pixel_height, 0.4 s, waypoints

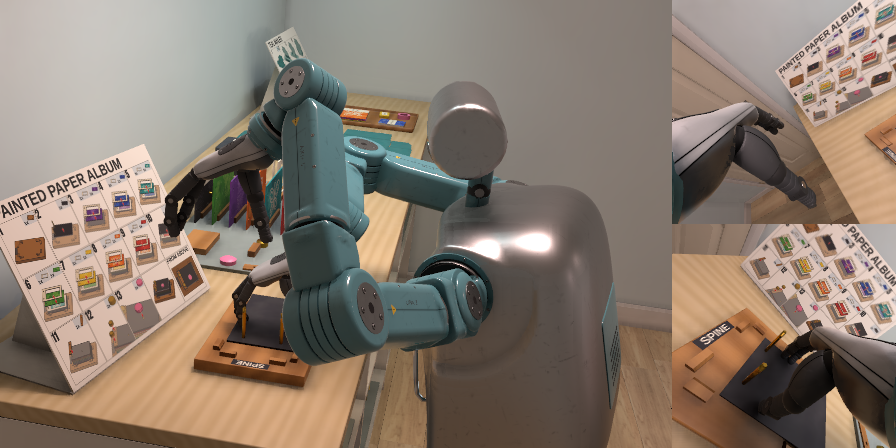R -58 673 1283, -1 100 0, -98 -1 17, 72, tips 15 4 124, 21 90 126, 4 91 125. L -116 414 1037, 0 100 0, 100 0 -8, 96, tips 15 12 123, 21 -106 124, 4 -106 125. Base. Camera 717, 3 35 93, 100 -9 0

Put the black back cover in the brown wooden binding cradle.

R265323041500500499503t500501500i500500500m500505501 L220228303
